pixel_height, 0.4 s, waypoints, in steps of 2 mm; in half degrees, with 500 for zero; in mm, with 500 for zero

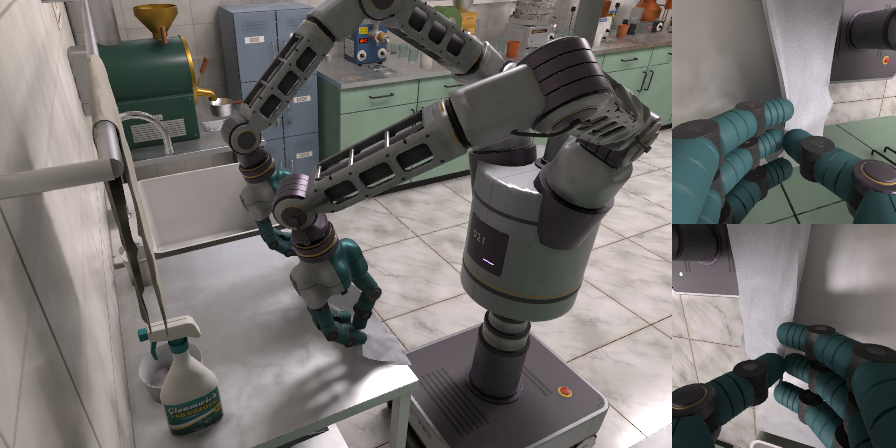R -120 729 1117, 30 94 15, -85 33 -40, 0, tips 0 -13 231, 37 5 233, 0 11 236, -37 0 233. L 33 728 784, 29 95 14, 86 -33 40, 0, tips 0 13 231, 37 -2 233, 0 -12 236, -37 -2 233. Camera 1695, 0 52 86, 100 0 0

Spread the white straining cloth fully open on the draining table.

R273253469501500498501t500506497i500501500m500492497r500501500 L327340469500500498500t500494498i500500500m500510496r500500500
